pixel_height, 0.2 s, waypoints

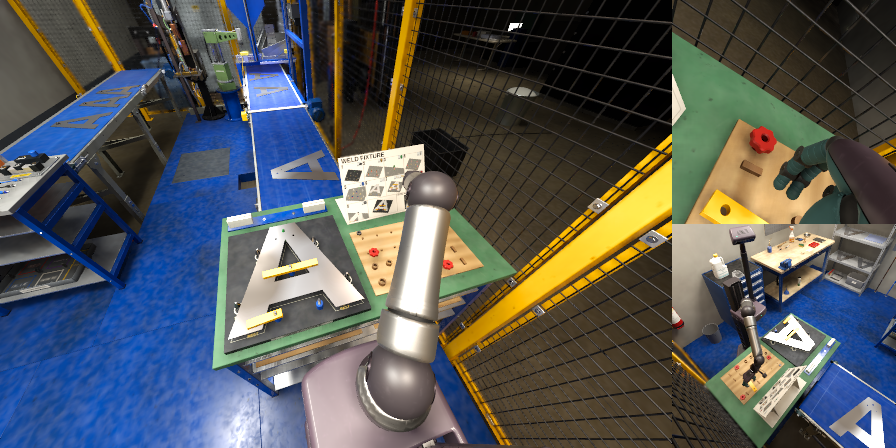R 388 682 691, 0 100 0, 99 0 12, 42, tips 15 18 124, 24 76 125, 6 76 125, -10 40 66, -21 40 59. Base. Camera 764, 0 72 69, 100 0 0

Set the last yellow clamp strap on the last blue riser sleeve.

R424218068501500500500t500500500i500500500m500500500r500500500l500500500
